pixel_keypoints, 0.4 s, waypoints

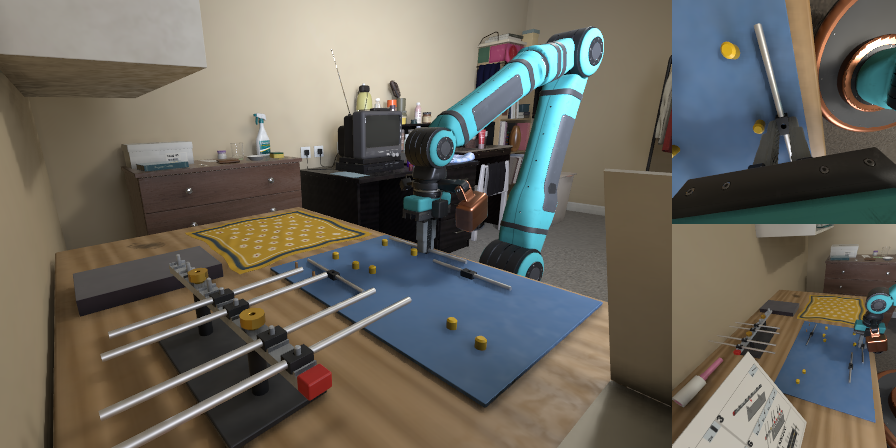R 208 51 824, 3 96 27, 79 -19 58, 15. Base. Camera 303, -3 -96 -27

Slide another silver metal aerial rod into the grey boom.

R591438490586516496591514485 B500500500
